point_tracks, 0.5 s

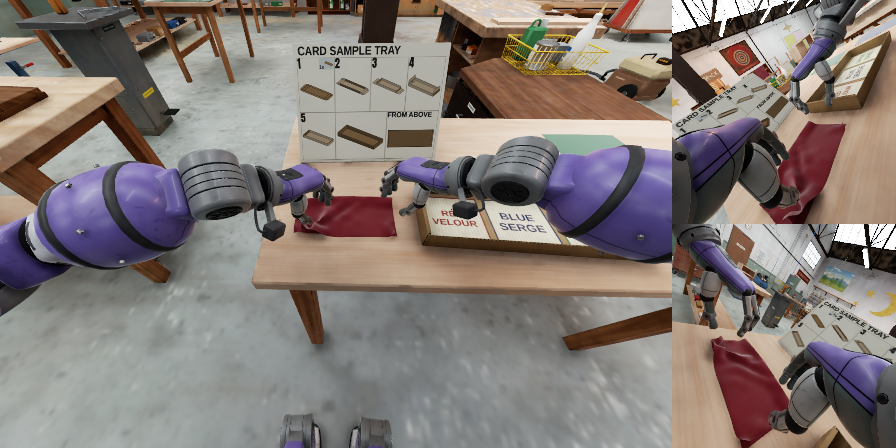R 128 -49 486, -21 48 85, -58 -76 28, 40, tips 15 19 124, 21 74 125, 4 74 125, -12 74 122. L -40 -30 468, 16 44 88, -60 75 -27, 40, tips 15 -19 125, 21 -74 126, 4 -74 125, -12 -74 122. Base. Camera 1273, 0 -62 -79
0: (424.5, 160.9, 0.384)
1: (403.3, 210.7, 0.478)
2: (385.2, 190.3, 0.495)
3: (0.015, 0.019, 0.124)
4: (0.021, 0.074, 0.125)
5: (0.004, 0.074, 0.125)
6: (-0.012, 0.074, 0.122)
10: (298.3, 171.1, 0.362)
11: (306.6, 219.1, 0.459)
12: (324.6, 198.1, 0.476)
13: (0.015, -0.019, 0.125)
14: (0.021, -0.074, 0.126)
15: (0.004, -0.074, 0.125)
16: (-0.012, -0.074, 0.122)
base: (0.000, 0.000, 0.000)

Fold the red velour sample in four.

0: (415.7, 150.3, 0.416)
1: (402.9, 200.9, 0.506)
2: (379.9, 187.5, 0.518)
6: (-0.012, 0.075, 0.122)
10: (329.9, 170.9, 0.375)
11: (324.5, 217.3, 0.472)
12: (347.9, 203.2, 0.485)
16: (-0.012, -0.075, 0.122)
